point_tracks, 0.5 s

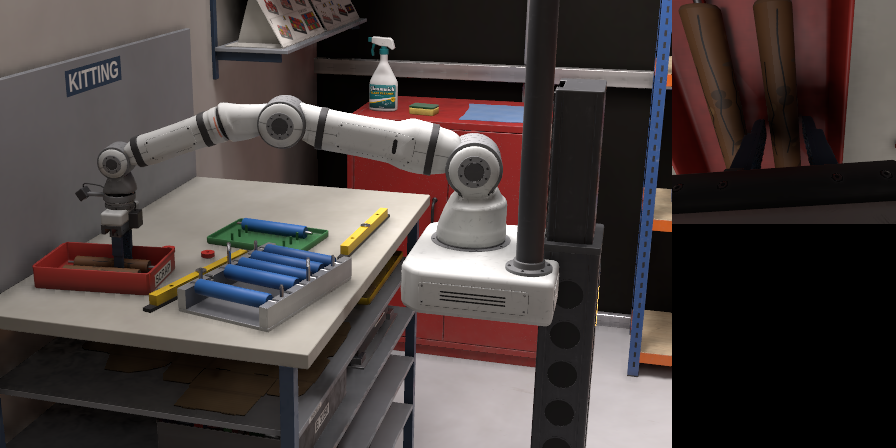R -468 77 2213, 0 95 30, 18 -29 94, 38. Base. Camera 780, 0 -95 -30
0: (119.1, 205.8, 2.178)
1: (117.3, 262.5, 2.186)
2: (127.1, 254.0, 2.240)
base: (0.000, 0.000, 0.000)

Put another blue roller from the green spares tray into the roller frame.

0: (134.0, 162.0, 2.174)
1: (131.0, 219.6, 2.178)
2: (142.6, 210.9, 2.241)
